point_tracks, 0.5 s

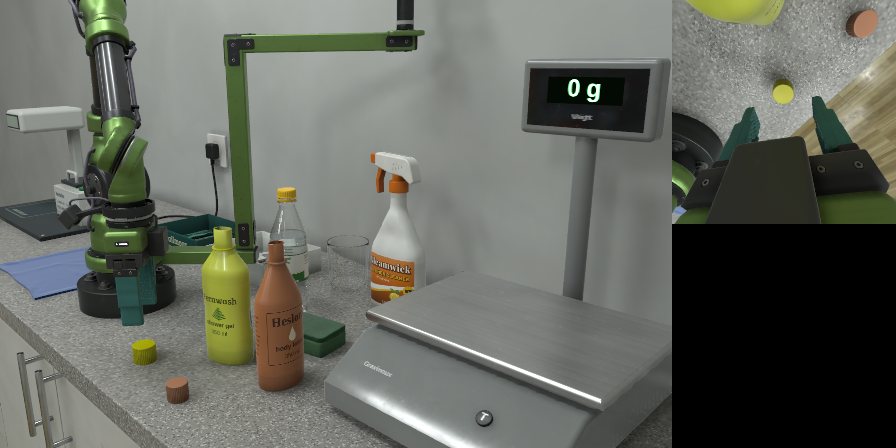R -281 117 897, 2 96 26, 5 26 -96, 66. Camera 429, -2 -97 -26
0: (129.8, 224.2, 0.865)
1: (146.0, 293.9, 0.938)
2: (130.6, 317.2, 0.855)

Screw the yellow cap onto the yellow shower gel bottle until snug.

0: (132.6, 242.7, 0.873)
1: (147.2, 311.9, 0.941)
2: (134.1, 333.4, 0.869)
